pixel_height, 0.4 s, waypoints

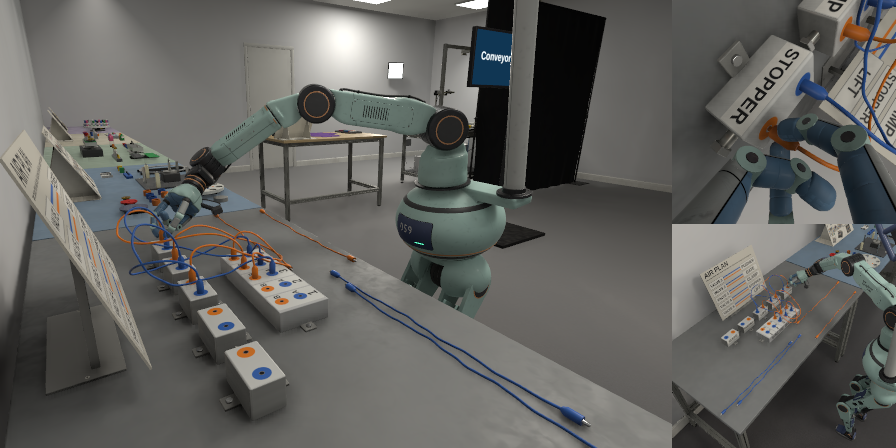R -421 320 937, -24 56 -80, -32 -82 -48, 18, tips 0 29 102, 10 -3 141, -12 2 144. Base. Camera 390, 0 30 95, 100 -1 0

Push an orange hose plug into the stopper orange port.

R162233069500500500514t500500500i511507500m490506498
